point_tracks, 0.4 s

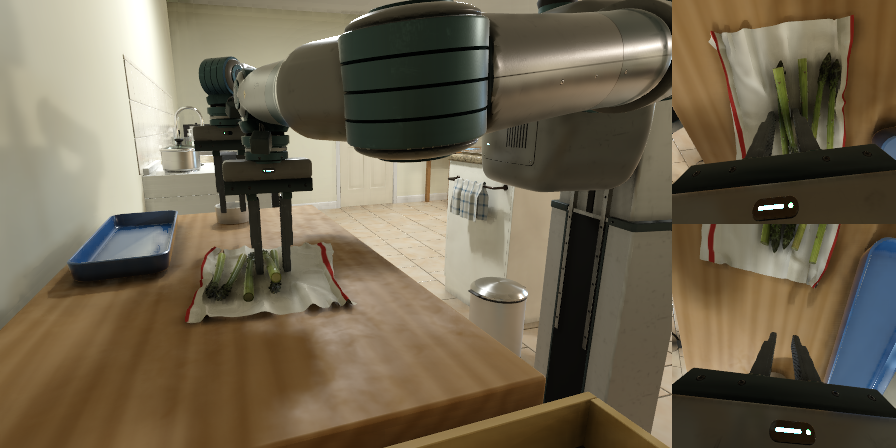R -218 -38 844, 2 97 25, -95 9 -28, 28. L -101 64 637, 2 97 24, -97 7 -23, 31. Base. Camera 235, -2 -97 -24
0: (227.4, 147.6, 0.814)
1: (243.7, 204.2, 0.851)
2: (220.4, 205.9, 0.837)
10: (267.8, 188.7, 0.608)
11: (255.9, 264.6, 0.631)
12: (288.1, 261.5, 0.643)
base: (0.000, 0.000, 0.000)

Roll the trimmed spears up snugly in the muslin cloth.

0: (227.4, 147.6, 0.814)
1: (243.7, 204.2, 0.850)
2: (220.4, 205.9, 0.837)
10: (267.9, 183.0, 0.600)
11: (255.8, 260.1, 0.623)
12: (288.4, 257.0, 0.634)
